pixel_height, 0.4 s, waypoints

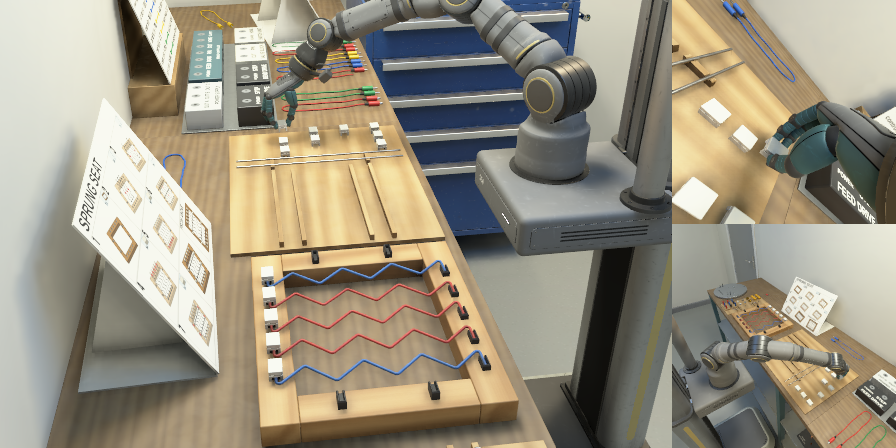R -135 694 1618, 1 100 0, -99 1 -12, 14, tips 12 26 104, 20 52 105, 6 53 105. Base. Camera 743, -1 51 86, 100 2 0

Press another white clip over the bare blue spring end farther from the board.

R283125082500500500487t504519494i498490496m499491496
